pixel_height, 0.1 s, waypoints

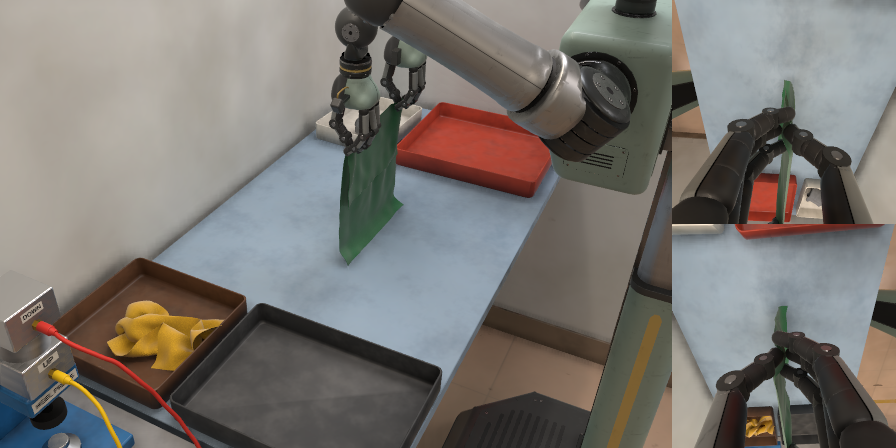R 147 645 1430, 0 100 0, 88 0 -47, 1, tips 0 -9 145, 23 -4 144, 0 9 148, -23 0 146. L 35 644 1222, 0 100 -1, -88 0 47, 0, tips 0 8 145, 23 3 145, 0 -10 147, -23 -1 146. Base. Camera 933, 0 56 83, 100 0 0

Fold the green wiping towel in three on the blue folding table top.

R394103273500500500499t500513494i500499500m500491497r500496498 L345148274501501499499t500490495i500502499m500509497r500504498 B500499499
